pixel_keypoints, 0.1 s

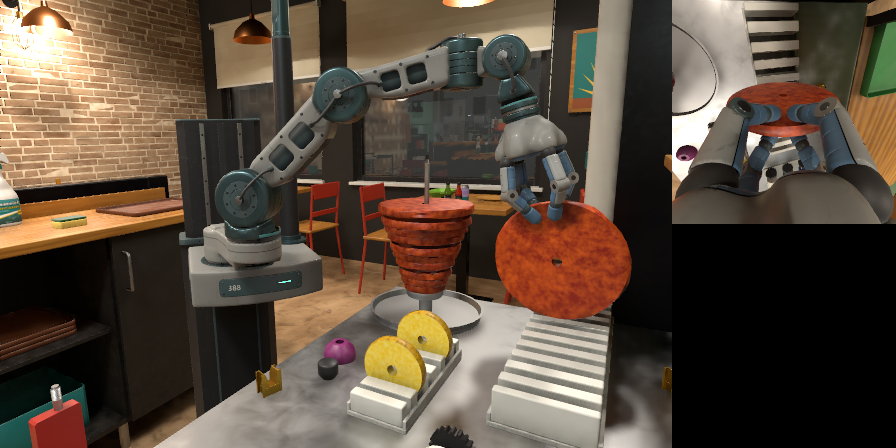R 354 -22 755, 27 96 5, 12 2 -99, 20, tips 0 -19 156, 19 0 156, 0 20 157, -21 0 157. Base. Camera 382, -3 -98 -19

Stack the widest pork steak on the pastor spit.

R671370499690468498696470517t500530481i460500469m500458467r543500467 B500500500
